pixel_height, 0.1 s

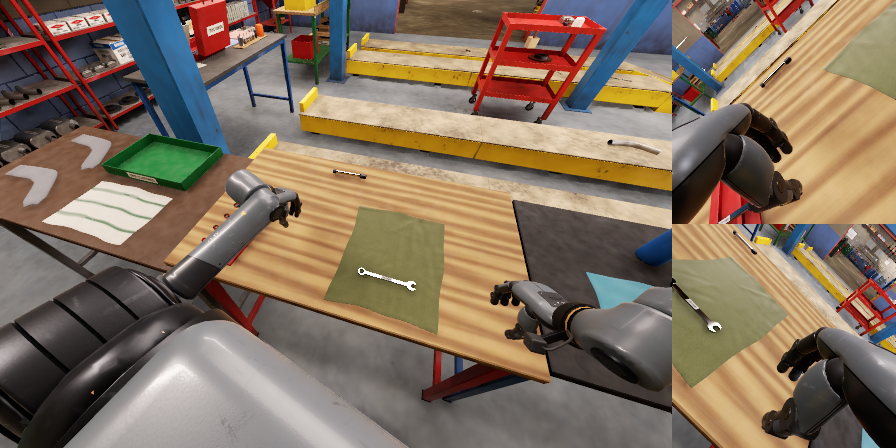R 349 507 184, 0 100 0, 11 0 99, 50, tips 17 13 124, 27 80 125, 6 80 124, -16 80 121. L -142 564 506, 0 100 0, -42 0 -91, 32, tips 17 -23 123, 26 -71 124, 6 -71 124, -13 -40 67. Base. Camera 651, 0 76 65, 100 0 0

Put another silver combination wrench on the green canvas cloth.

R505315144500500500499t499500500i500500500m500500500r500500500 L278211086500501500501t500500500i500500500m500500500r500500500
